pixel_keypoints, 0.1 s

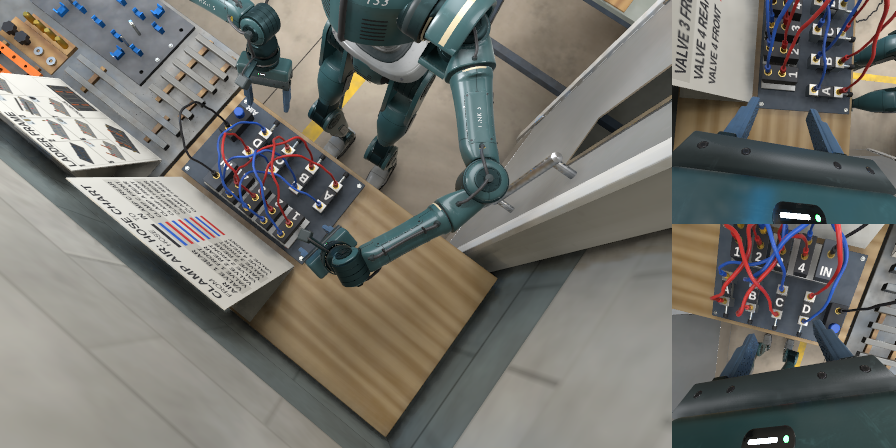R -160 -286 1025, -6 49 87, -98 -20 4, 77. L -49 40 1022, -37 -21 91, 71 -69 13, 66. Base. Camera 1208, 0 -19 -98

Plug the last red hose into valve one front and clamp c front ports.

R414243462447311468397303467 L499539467497496474463549470 B500500500
